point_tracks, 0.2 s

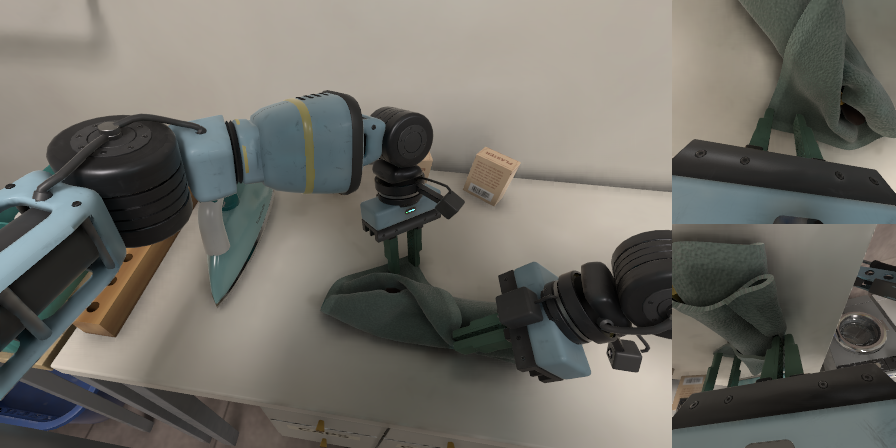R 166 150 417, -56 48 68, -15 74 -65, 5. L 111 62 533, 15 85 50, -90 33 -30, 28. Base. Head 9 49. Camera 1279, 0 -66 -75
0: (560.6, 312.1, 0.336)
1: (463.6, 330.6, 0.425)
2: (465.6, 349.3, 0.409)
10: (399.2, 195.3, 0.473)
11: (390.4, 266.4, 0.526)
12: (415.1, 255.6, 0.540)
base: (0.000, 0.000, 0.000)
head: (0.152, 0.849)

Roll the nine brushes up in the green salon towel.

0: (560.4, 312.3, 0.336)
1: (463.4, 330.1, 0.426)
2: (465.6, 350.2, 0.409)
10: (398.9, 196.7, 0.475)
11: (391.2, 266.9, 0.528)
12: (413.8, 257.0, 0.541)
head: (0.154, 0.849)
